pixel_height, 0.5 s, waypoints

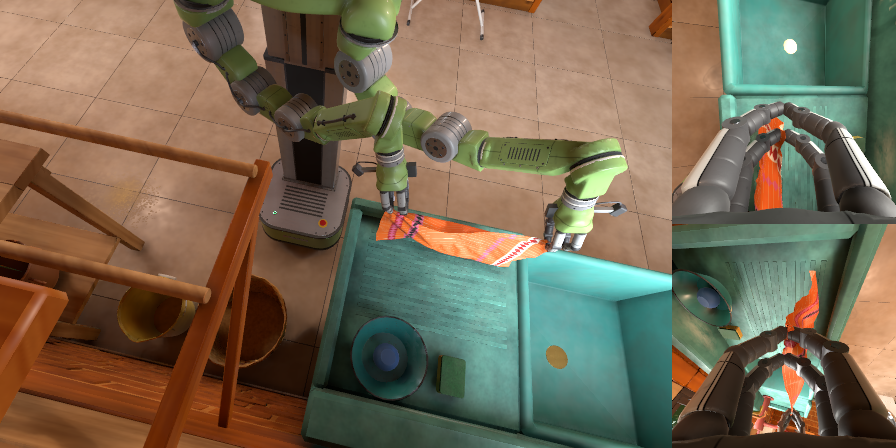R 192 694 353, 29 90 -33, 25 26 93, 0, tips 18 -3 147, 18 8 148, -18 5 147, -18 -5 147. L 580 693 265, 28 91 -31, -25 -24 -94, 0, tips 18 5 147, 18 -6 148, -18 -8 149, -18 6 148. Camera 938, 5 91 40, 100 -6 0

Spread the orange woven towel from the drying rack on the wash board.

R387247198488501499500t500513493i500479490m500482491r500518491 L546284198492501494500t500487494i500520490m500522489r500480490
